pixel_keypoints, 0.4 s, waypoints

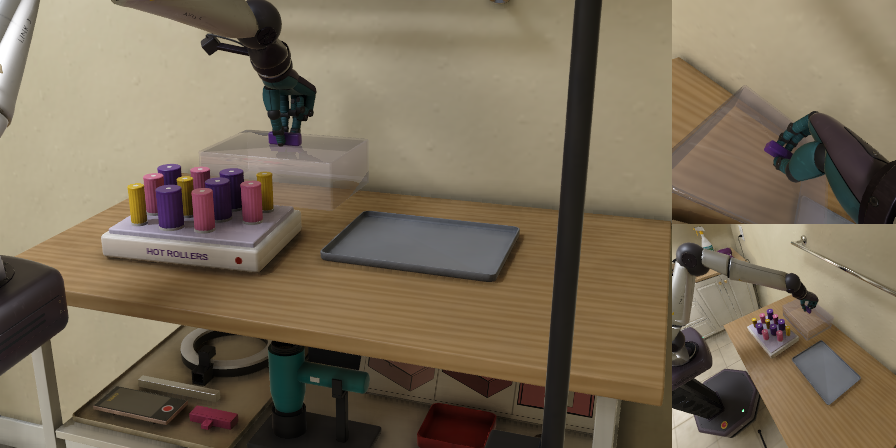R -92 -153 1486, 2 94 34, 36 -32 87, 10, tips 15 36 124, 23 60 125, 5 60 125, -10 43 56, -22 41 51. Base. Camera 488, -2 -94 -34

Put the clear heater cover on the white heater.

R440183473441292476445289471t504532484i498483493m500484492r500500500l501500500 B500500500
